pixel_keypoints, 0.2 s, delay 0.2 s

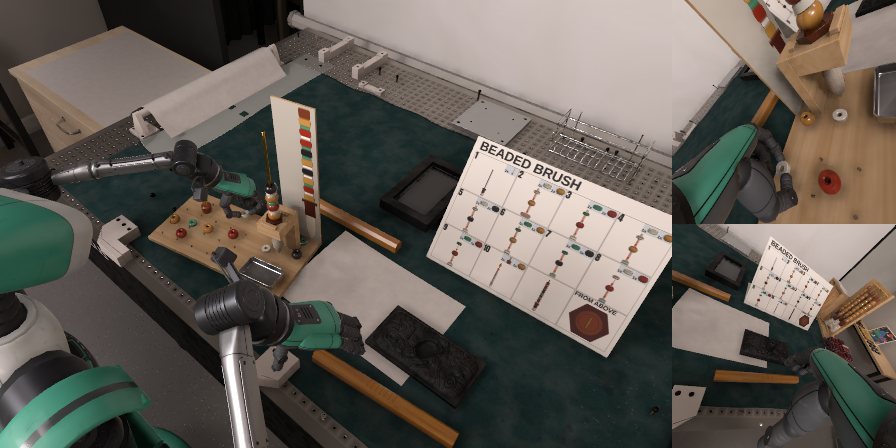R -33 189 755, 1 70 72, 90 -32 30, 96, tips 15 -12 123, 21 106 124, 4 106 125, -13 107 122, -28 104 102. L -224 -20 1238, 1 69 72, -96 21 -19, 8, tips 17 -30 106, 18 -62 108, 6 -44 67, -10 -41 60, -21 -40 54. Base. Camera 1706, -1 -70 -72

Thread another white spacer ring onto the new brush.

R473615500 L399412469403471472411468471t500499499i501503499m500499500r500500500l501501499 B500500500
